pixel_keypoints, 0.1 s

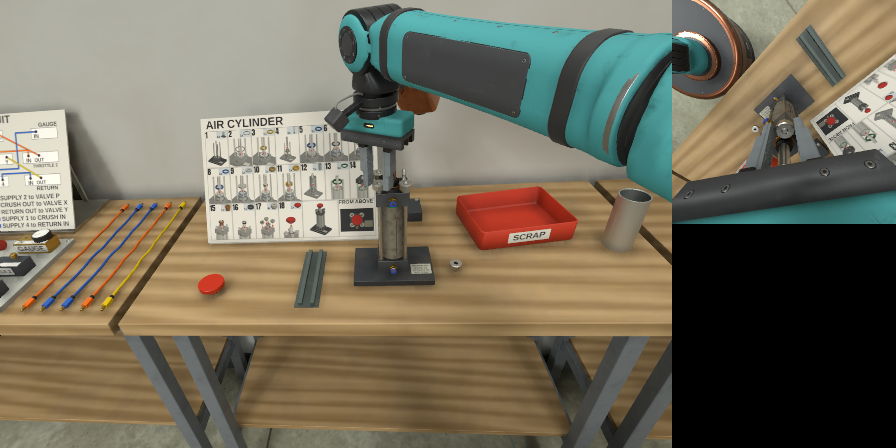R 73 -76 666, 9 83 56, -82 -26 51, 28. Base. Camera 539, -9 -83 -56

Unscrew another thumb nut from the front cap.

R538332502547444486533424518 B500500500
